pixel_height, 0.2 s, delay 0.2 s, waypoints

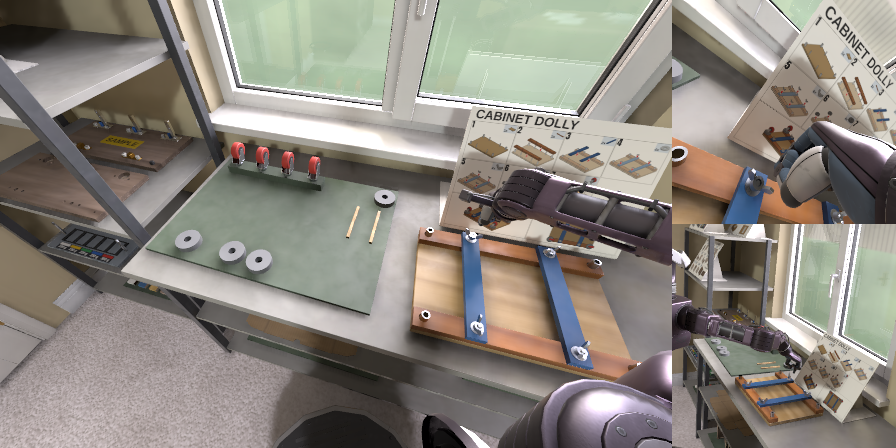R 334 466 406, 0 100 0, 49 0 87, 0, tips 21 40 69, 14 45 106, 5 37 64, -8 33 59, -19 32 53. Base. Head -15 49. Camera 561, 0 75 66, 100 0 0

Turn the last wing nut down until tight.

R480227081500500500500t497497499i500496499m500500500r500500496l500501498 B500500500 E501500
